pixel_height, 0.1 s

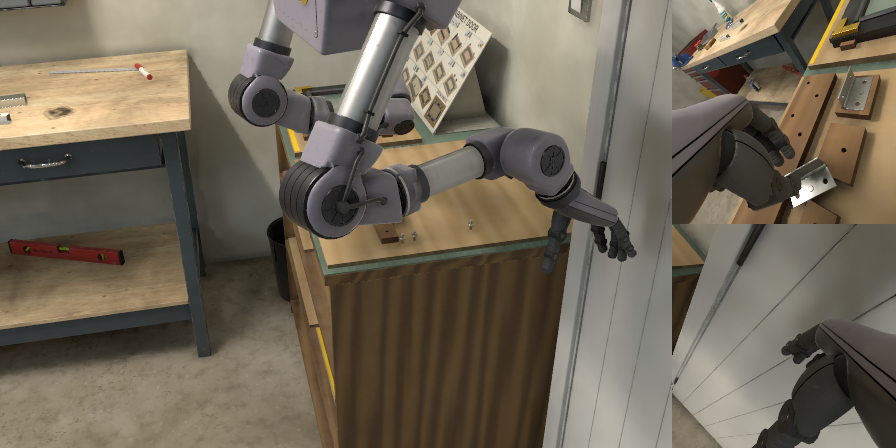R 358 670 1012, 2 100 -9, 91 2 40, 96, tips 15 -12 123, 26 105 124, 5 106 125, -16 106 122, -40 102 103. L 6 768 1574, 0 100 0, 87 0 -49, 18, tips 15 -31 124, 22 -63 125, 5 -64 126, -11 -40 66, -27 -37 59. Base. Camera 843, -2 51 86, 100 4 0

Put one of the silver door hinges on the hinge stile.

L351163075500500500499t500500501i500500500m500500500r500500499l500500500 B500500500
